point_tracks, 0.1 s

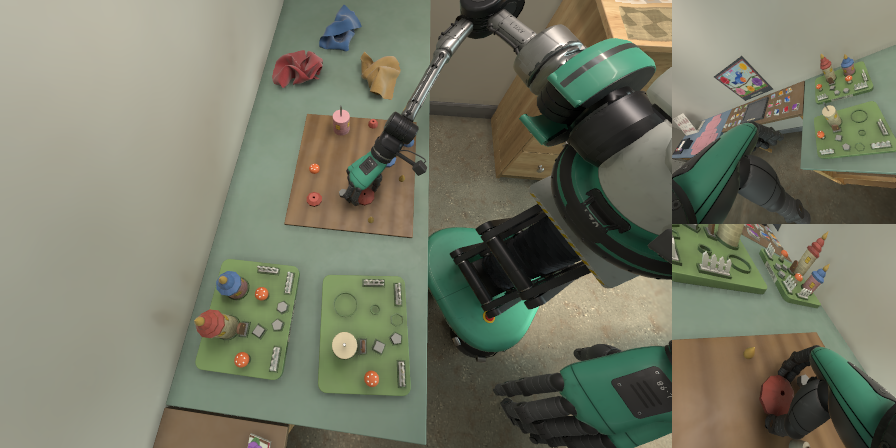R 79 -84 871, 2 39 92, -83 52 -20, 54, tips 14 9 125, 24 78 126, 6 78 125, -10 40 62, -21 39 55. L 263 190 383, 3 38 92, 92 -38 12, 96, tips 15 12 123, 21 -106 124, 4 -106 125, -13 -107 122, -28 -104 102. Base. Camera 797, -3 -38 -92
0: (365.7, 170.8, 0.761)
1: (373.2, 187.3, 0.879)
2: (352.2, 200.3, 0.864)
3: (0.014, 0.009, 0.125)
4: (0.024, 0.078, 0.126)
5: (0.006, 0.078, 0.125)
6: (-0.010, 0.040, 0.062)
7: (-0.021, 0.039, 0.055)
10: (624.1, 383.5, 0.273)
11: (581.7, 354.1, 0.391)
12: (504.8, 394.5, 0.376)
13: (0.015, 0.012, 0.123)
14: (0.021, -0.106, 0.124)
15: (0.004, -0.106, 0.125)
16: (-0.013, -0.107, 0.122)
17: (-0.028, -0.104, 0.102)
base: (0.000, 0.000, 0.000)

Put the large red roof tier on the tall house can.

0: (365.7, 169.0, 0.752)
1: (371.1, 187.3, 0.868)
2: (354.3, 197.7, 0.856)
3: (0.015, 0.020, 0.124)
4: (0.023, 0.074, 0.125)
5: (0.006, 0.074, 0.125)
6: (-0.010, 0.040, 0.059)
7: (-0.020, 0.039, 0.054)
10: (623.1, 383.6, 0.273)
11: (581.1, 354.2, 0.391)
12: (504.1, 394.5, 0.377)
